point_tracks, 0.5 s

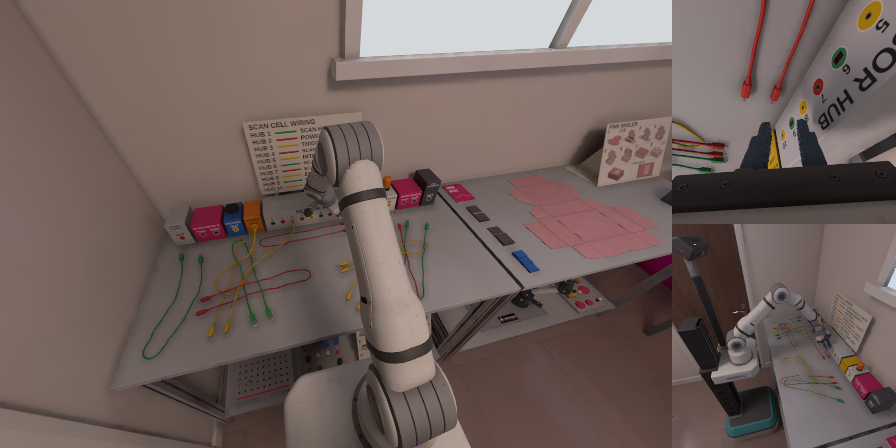R 15 -52 966, 34 31 89, -63 -63 46, 28. Base. Camera 727, 0 -72 -70
0: (327.6, 198.1, 0.859)
1: (342.5, 213.6, 0.955)
2: (334.9, 206.4, 0.977)
base: (0.000, 0.000, 0.000)

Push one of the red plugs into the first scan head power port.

0: (331.6, 201.4, 0.879)
1: (346.8, 216.9, 0.971)
2: (340.3, 209.1, 0.995)
